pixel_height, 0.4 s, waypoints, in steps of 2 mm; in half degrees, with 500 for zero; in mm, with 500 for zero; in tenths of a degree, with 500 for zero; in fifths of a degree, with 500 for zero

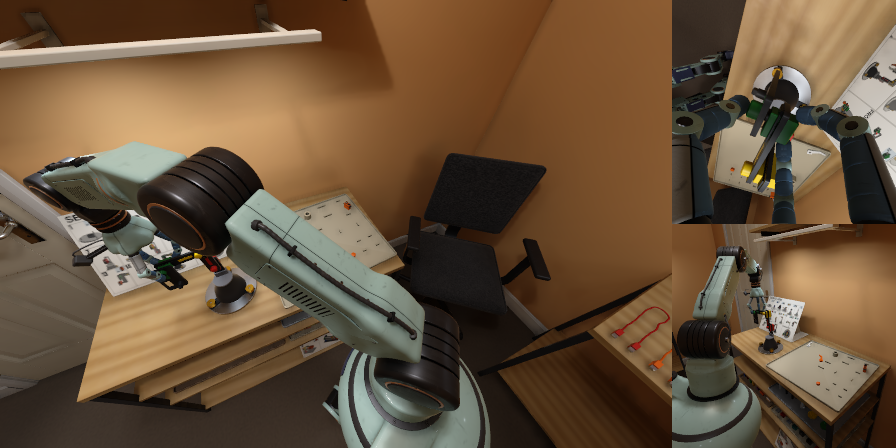R -448 499 314, 10 99 -2, -33 5 94, 48, tips 0 -46 147, 19 11 147, -24 14 147. Base. Head -48 48. Camera 1553, 0 74 67, 100 0 0

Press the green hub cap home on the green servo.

R163261527500500500480t500531490i469482477m534480478
